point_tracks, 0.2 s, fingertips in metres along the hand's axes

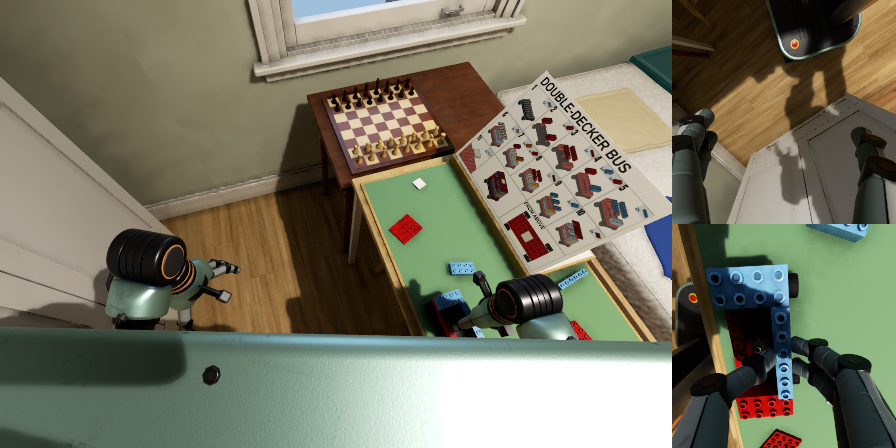R 316 223 701, 3 44 90, 95 -29 10, 9, tips 0 -14 145, 12 12 147, -12 12 147. L -253 153 619, 0 46 89, -38 82 -43, 126, tips 0 75 145, 12 -74 147, -12 -74 147. Base. Camera 817, 0 -46 -89
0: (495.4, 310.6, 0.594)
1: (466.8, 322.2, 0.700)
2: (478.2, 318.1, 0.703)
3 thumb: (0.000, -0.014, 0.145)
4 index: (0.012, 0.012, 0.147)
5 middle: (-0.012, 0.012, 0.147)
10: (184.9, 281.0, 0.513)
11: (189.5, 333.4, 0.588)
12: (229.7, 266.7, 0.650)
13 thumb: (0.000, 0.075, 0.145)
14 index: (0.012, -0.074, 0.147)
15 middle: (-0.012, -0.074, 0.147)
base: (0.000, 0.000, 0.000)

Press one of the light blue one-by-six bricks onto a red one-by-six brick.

0: (494.8, 310.6, 0.596)
1: (468.2, 321.6, 0.703)
2: (476.1, 318.8, 0.705)
3 thumb: (0.000, 0.014, 0.129)
4 index: (0.012, -0.012, 0.135)
5 middle: (-0.012, -0.011, 0.135)
10: (184.9, 281.0, 0.513)
11: (189.5, 333.4, 0.588)
12: (229.7, 266.7, 0.651)
